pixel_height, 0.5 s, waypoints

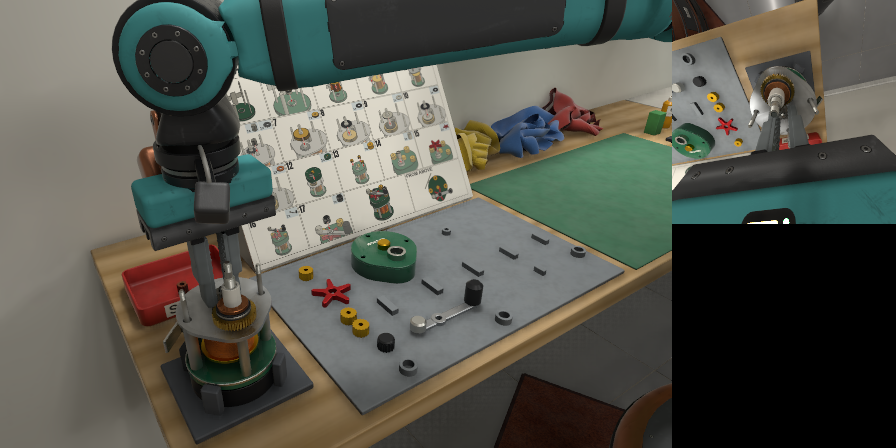R -118 298 404, 0 100 0, -85 0 -53, 13. Camera 409, -1 49 87, 100 2 0

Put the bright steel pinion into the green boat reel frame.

R220290109500500500515
